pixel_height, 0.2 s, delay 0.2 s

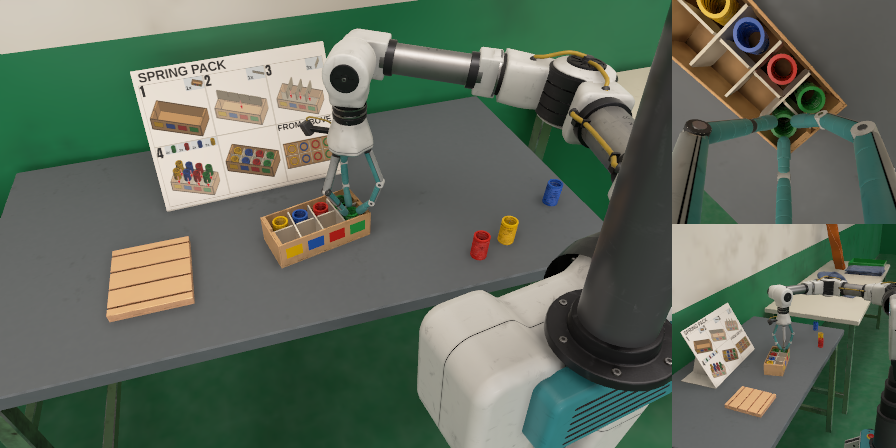R 7 647 769, -1 100 0, 74 1 67, 19, tips 0 -15 198, 13 8 199, -15 8 199. Base. Camera 713, -2 67 74, 100 3 0

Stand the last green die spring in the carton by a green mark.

R350206066500500500513t500493501i506504501m495503501 B500500500
